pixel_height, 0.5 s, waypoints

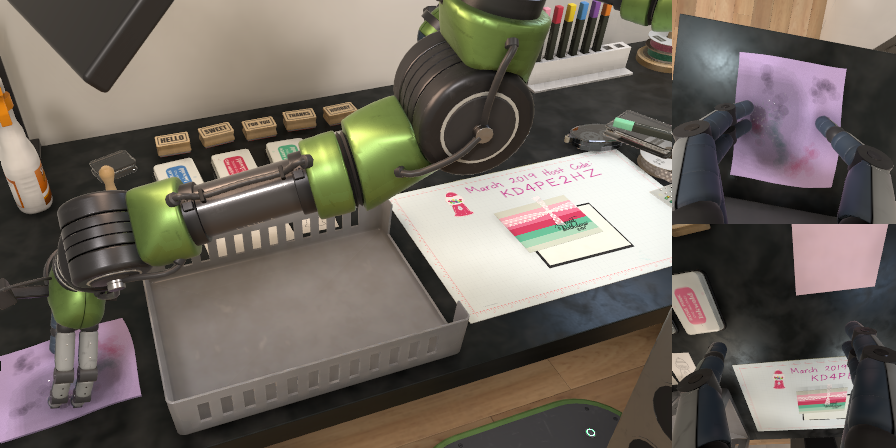R 165 524 956, -2 100 1, 95 2 32, 126, tips 0 -75 146, 12 74 147, -12 74 147. L -312 604 477, -32 93 -20, -43 5 90, 69, tips 0 44 146, 12 -41 147, -12 -43 146. Camera 623, 0 63 77, 100 0 0

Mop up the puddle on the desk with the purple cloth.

R437099099500500500500 L062373016502501496489t500494499i500505500m500506500
